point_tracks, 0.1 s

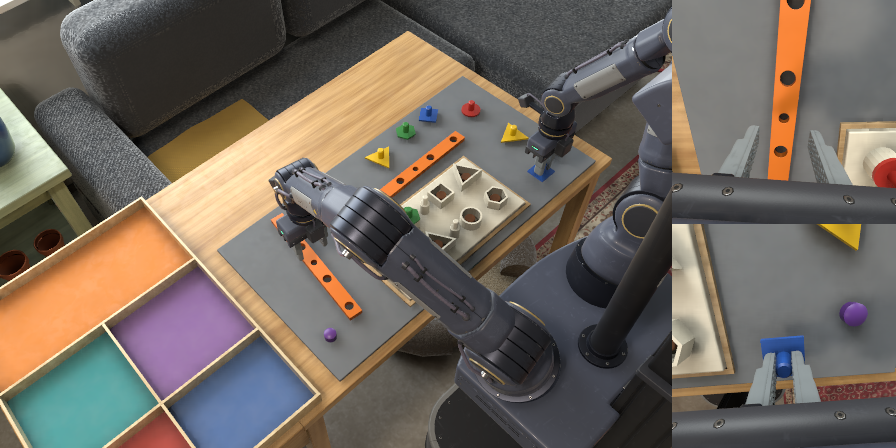R 475 -132 1502, 7 58 81, 76 -56 34, 15. L -53 49 1394, 8 58 81, 82 -50 28, 50. Base. Camera 1233, -7 -58 -81
0: (552.4, 129.1, 1.405)
1: (536.9, 169.7, 1.496)
2: (546.8, 161.6, 1.508)
10: (303.6, 212.5, 1.297)
11: (323.7, 237.8, 1.403)
12: (296.5, 254.5, 1.384)
base: (0.000, 0.000, 0.000)

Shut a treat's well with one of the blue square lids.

0: (553.8, 117.9, 1.373)
1: (538.6, 159.5, 1.465)
2: (547.2, 152.5, 1.475)
